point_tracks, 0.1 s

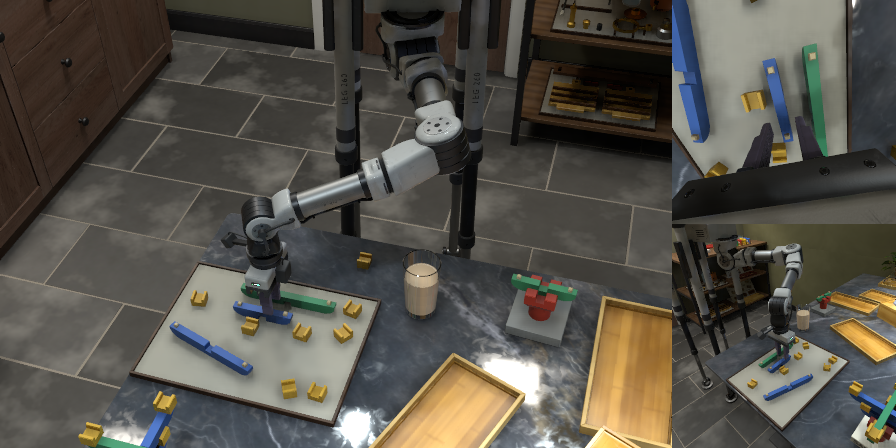R -130 155 1754, 4 74 67, 30 -65 70, 32. Base. Camera 1358, -4 -74 -68
0: (264.6, 257.9, 1.673)
1: (265.8, 309.7, 1.736)
2: (274.9, 291.3, 1.772)
base: (0.000, 0.000, 0.000)

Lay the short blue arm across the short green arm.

0: (264.9, 259.3, 1.676)
1: (266.0, 311.0, 1.739)
2: (275.1, 292.6, 1.775)
